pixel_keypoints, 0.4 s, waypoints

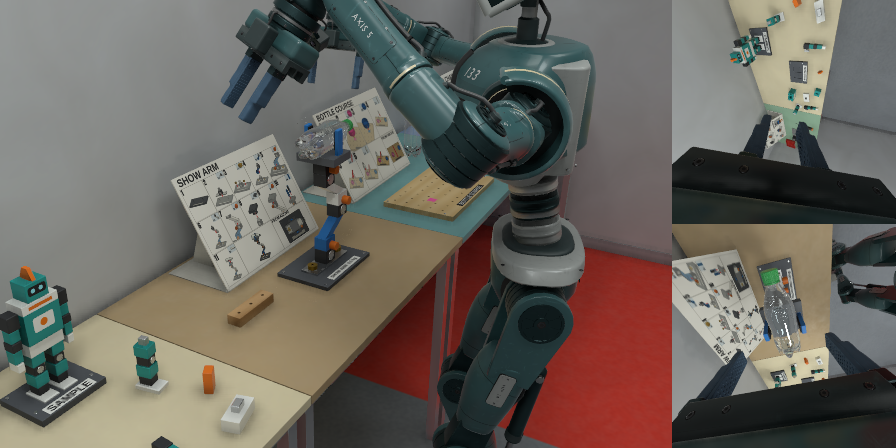R -7 -339 1653, -13 97 20, 87 21 -46, 110. L -132 -163 960, -56 81 21, 62 57 -55, 36. Base. Camera 861, 0 -91 -42

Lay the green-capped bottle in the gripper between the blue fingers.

R503203498473276498520285498 L450211500 B500500500
